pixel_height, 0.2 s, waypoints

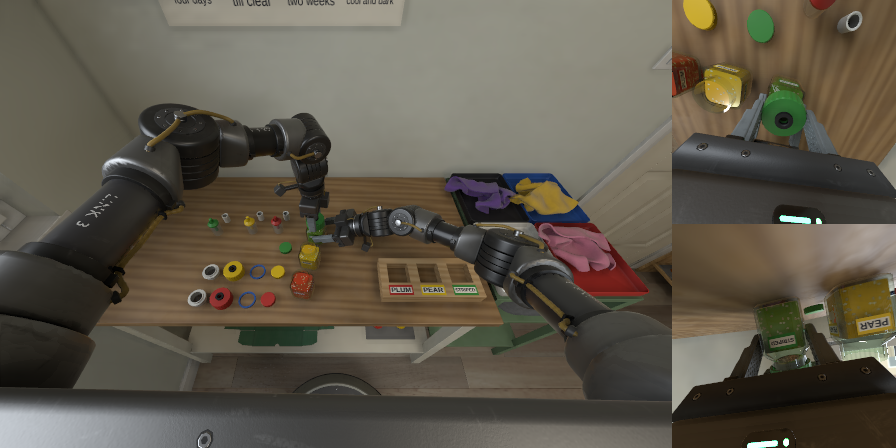R -53 633 472, -88 44 19, -21 0 -98, 58. L -64 581 474, 0 100 0, 16 0 99, 55. Base. Camera 680, 0 79 62, 100 0 0

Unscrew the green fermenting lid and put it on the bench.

R319230047500500500487 L314219098500443500492 B500500500
